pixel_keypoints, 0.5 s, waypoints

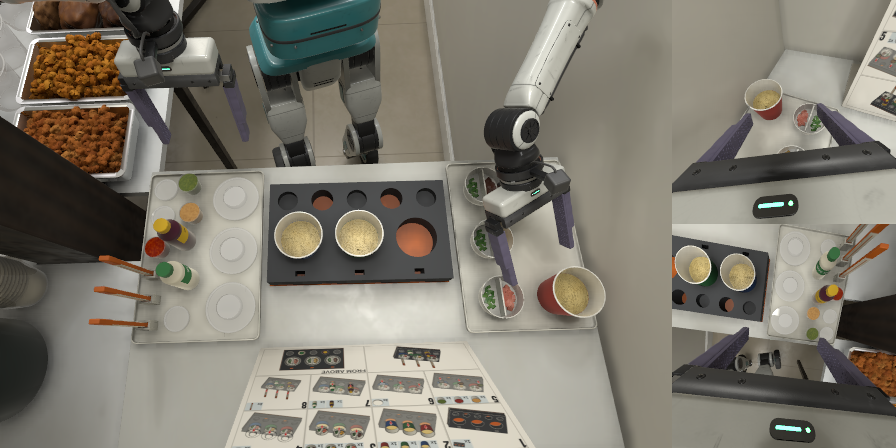R -228 -157 649, 3 48 87, -100 3 1, 128. L 369 64 681, 40 80 44, -86 50 -13, 120. Camera 807, -2 -30 -96

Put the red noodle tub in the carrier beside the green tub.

R341278500411362500327366500 L726481504706592498765533498
